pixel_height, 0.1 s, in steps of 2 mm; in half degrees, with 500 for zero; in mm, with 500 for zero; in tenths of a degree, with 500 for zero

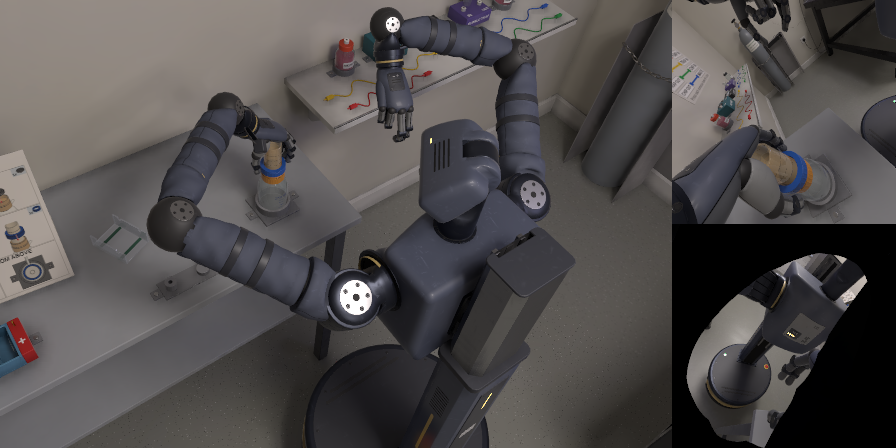R 214 1001 1074, 0 100 0, 26 0 -96, 44, tips 15 18 125, 23 76 125, 6 76 125, -10 40 66, -21 39 60. L -59 1105 1040, -1 100 -1, -81 -1 -58, 64, tips 15 -7 124, 21 -87 125, 4 -87 125, -13 -87 121, -27 -89 109. Base. Camera 2063, 6 78 62, 100 -8 0

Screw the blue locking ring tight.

R395126531500500500499t500501499i500500500m500500500r500500500l500500499 L273162479502452499501t500500500i500500500m500499500r500500500l500501500 B500500500
